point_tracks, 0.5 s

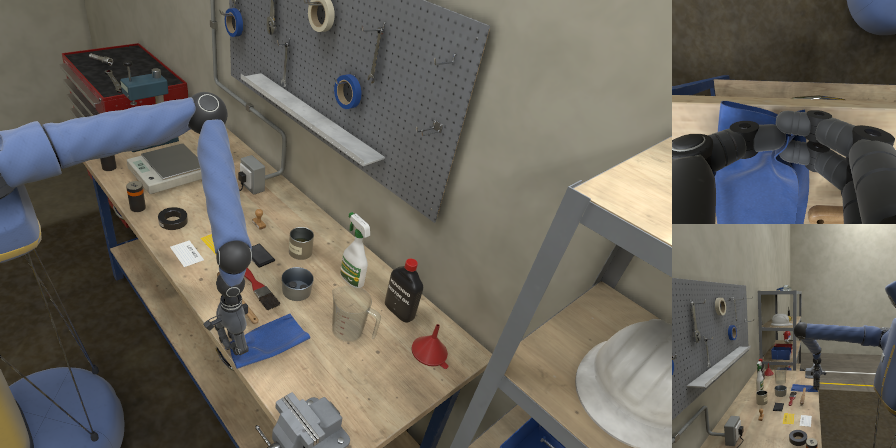R -311 367 1561, -10 79 61, -59 -54 60, 0, tips 0 -10 158, 15 2 159, -15 6 160. Camera 1298, 10 -79 -61
0: (230.9, 317.9, 1.489)
1: (233.4, 347.2, 1.555)
2: (230.3, 342.7, 1.567)
3: (0.000, -0.010, 0.158)
4: (0.015, 0.002, 0.159)
5: (-0.015, 0.006, 0.160)

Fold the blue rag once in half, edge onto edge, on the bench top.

0: (231.3, 322.9, 1.494)
1: (233.7, 351.8, 1.561)
2: (230.6, 347.3, 1.573)
3: (0.000, 0.002, 0.149)
4: (0.015, -0.007, 0.153)
5: (-0.015, -0.006, 0.153)
